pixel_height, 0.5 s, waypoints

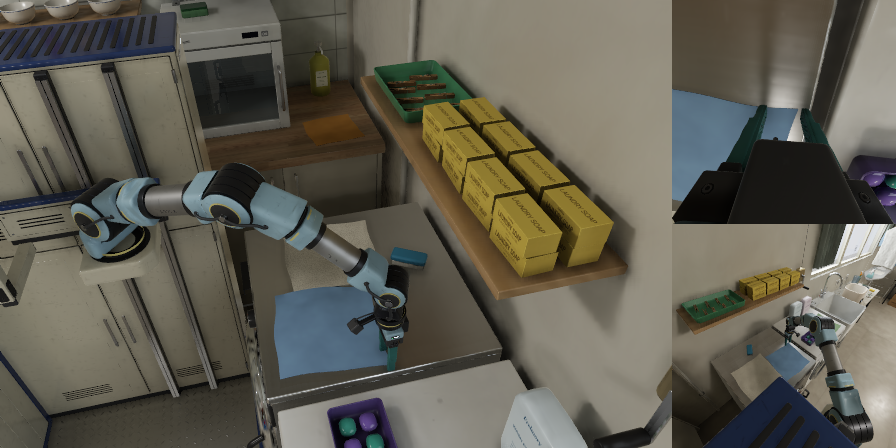R 84 1010 718, -1 100 3, 25 3 -97, 45. Camera 1023, -2 64 77, 100 4 0

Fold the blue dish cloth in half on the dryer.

R384352010500500500477
